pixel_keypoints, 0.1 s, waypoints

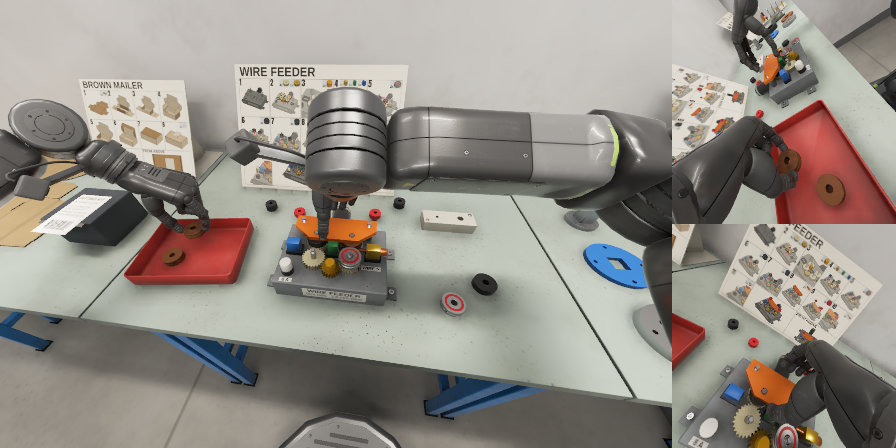R -18 -12 412, -11 67 73, 10 -73 68, 58, tips 15 11 124, 21 83 126, 4 83 125, -12 84 122, -27 85 109. L -289 5 464, 2 70 72, -99 10 -7, 20, tips 15 -22 124, 15 -70 126, 7 -45 63, -10 -43 56, -22 -42 51. Base. Head 8 35. Camera 393, -2 -70 -72

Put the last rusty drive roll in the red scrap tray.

R495400499486511505492468496t500500500i500500500m500500500r500500500l500501500 L324430508351506507364504504t501485497i502515497m500500500r500500500l501501501 B500500500 E501502
